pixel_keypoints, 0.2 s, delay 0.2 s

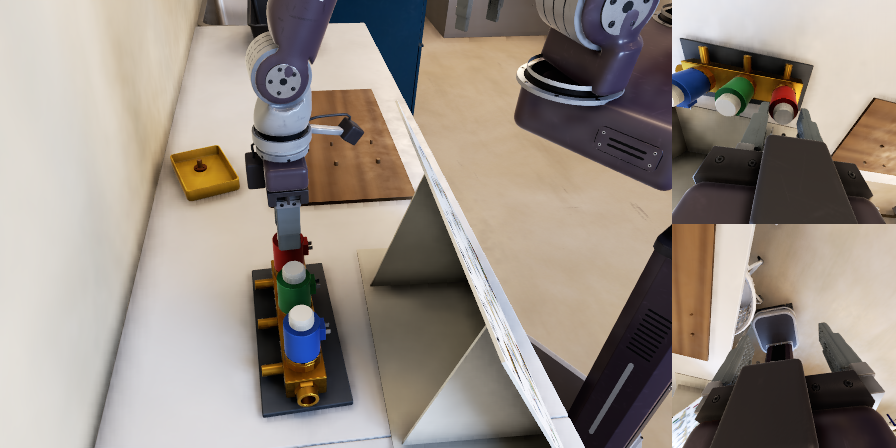R 304 -438 1123, -2 78 62, 77 -39 51, 94. L -66 6 707, -1 78 63, -18 -62 76, 42. Base. Camera 571, 2 -78 -63

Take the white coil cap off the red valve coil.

R651120500623202500656187500 L448392502449486501454529502
